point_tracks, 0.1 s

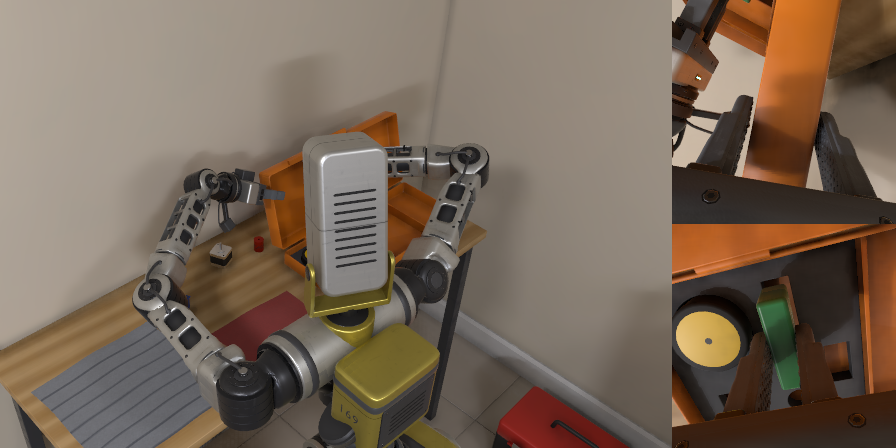R -2 25 1834, -6 79 62, 69 -41 59, 18. L -151 -73 1766, 66 5 75, -72 -24 65, 46. Base. Camera 1208, 6 -79 -61
0: (337.1, 193.7, 1.760)
1: (328.7, 236.7, 1.823)
2: (339.5, 230.2, 1.845)
10: (232.1, 187.6, 1.676)
11: (261.5, 188.9, 1.787)
12: (280.2, 194.9, 1.745)
base: (0.000, 0.000, 0.000)

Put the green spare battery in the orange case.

0: (337.5, 195.5, 1.765)
1: (329.8, 238.1, 1.828)
2: (339.0, 232.6, 1.847)
